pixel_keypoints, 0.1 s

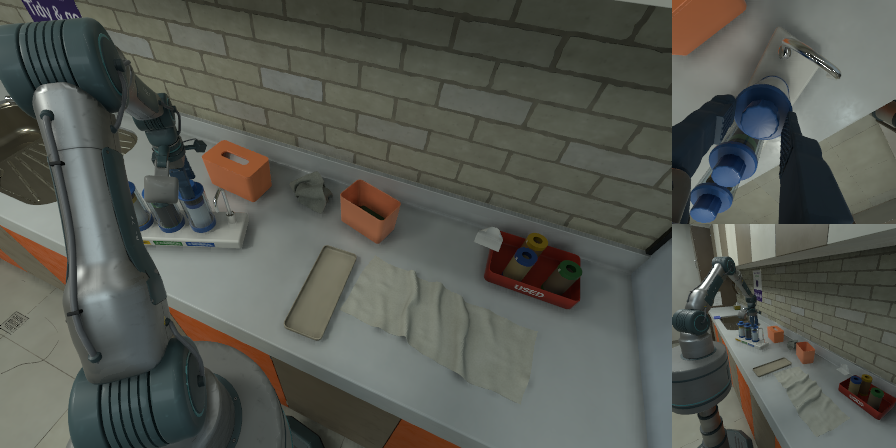R -406 -86 976, -1 65 76, 23 74 -63, 56. Base. Camera 901, 1 -65 -76

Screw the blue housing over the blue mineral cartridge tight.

R339399502351438500356464503 B500500500
